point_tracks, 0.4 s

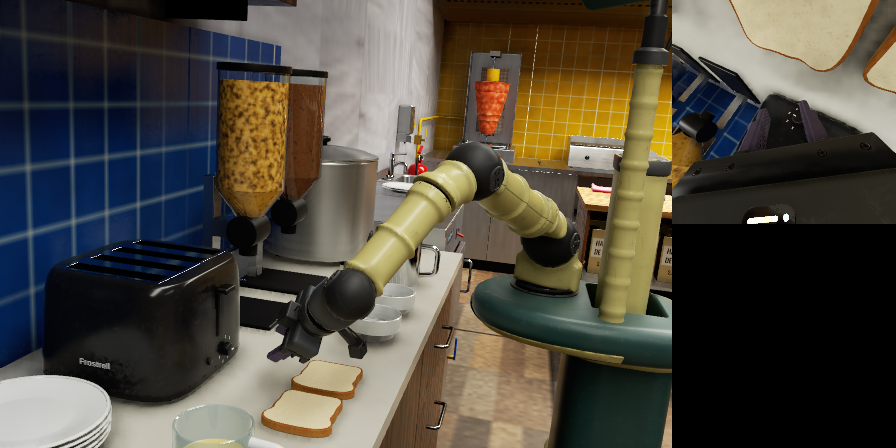R -97 203 1139, -53 44 73, -22 75 -62, 42. Camera 500, 6 -98 -20
0: (313.6, 317.6, 1.052)
1: (283.3, 326.0, 1.158)
2: (273.4, 357.3, 1.120)

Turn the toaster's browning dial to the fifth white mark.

0: (295.8, 330.3, 1.059)
1: (264.0, 329.1, 1.166)
2: (253.2, 361.6, 1.132)
